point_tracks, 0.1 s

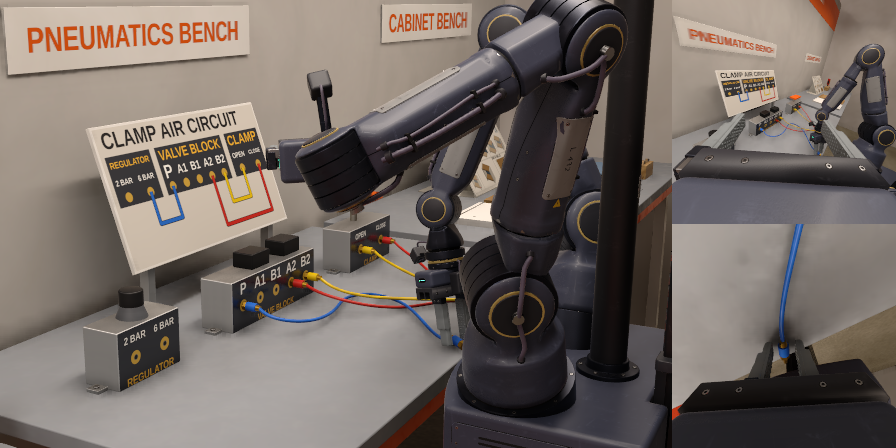R 207 194 1654, 13 99 2, 84 -12 53, 31. L -17 -92 1198, -8 -16 98, 100 -7 7, 110. Base. Camera 587, 0 -97 -23
0: (445.8, 266.8, 1.651)
1: (443.4, 338.2, 1.640)
2: (466.1, 332.7, 1.667)
10: (328.5, 159.3, 1.080)
11: (373.1, 146.6, 1.202)
12: (269.7, 153.2, 1.193)
base: (0.000, 0.000, 0.000)

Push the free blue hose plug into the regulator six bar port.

0: (445.9, 268.8, 1.651)
1: (443.5, 340.3, 1.640)
2: (466.2, 334.8, 1.667)
10: (328.4, 159.3, 1.080)
11: (373.0, 146.7, 1.202)
12: (269.6, 153.3, 1.193)
